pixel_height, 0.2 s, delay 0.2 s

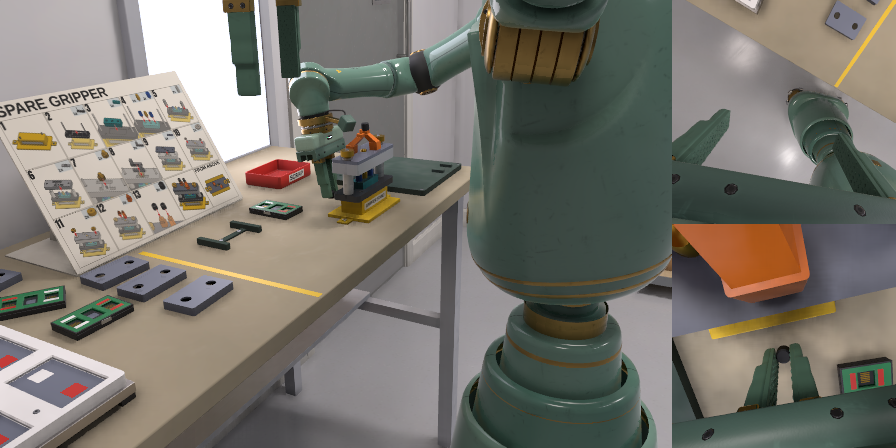R -29 380 1198, 15 98 -9, -51 0 -86, 14. L -68 78 639, 0 100 0, 25 0 97, 110. Base. Camera 400, -1 35 94, 100 4 0

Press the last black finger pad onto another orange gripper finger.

R331148107500476500494 L271073323 B500500500
